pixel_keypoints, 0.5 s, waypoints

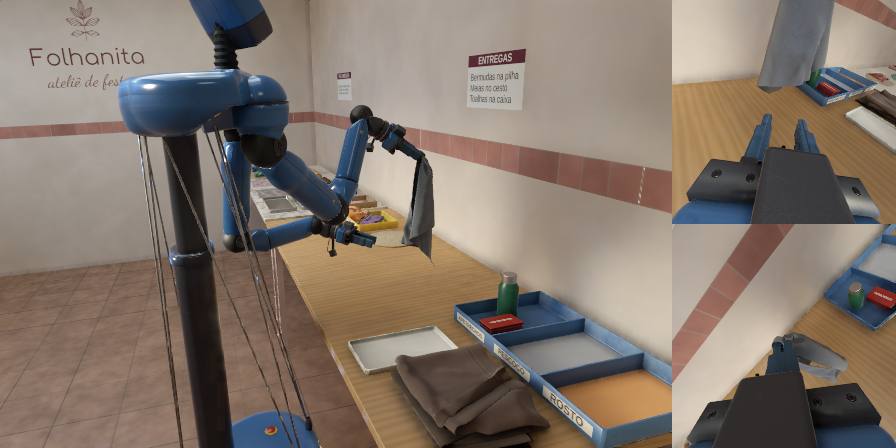R 266 -231 1581, 83 50 25, -18 66 -73, 2. L 129 65 1751, 92 28 -28, -36 27 -90, 35. Base. Camera 720, -4 -96 -28

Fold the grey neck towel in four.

R549367500578394496577398503 L504511500 B500500500
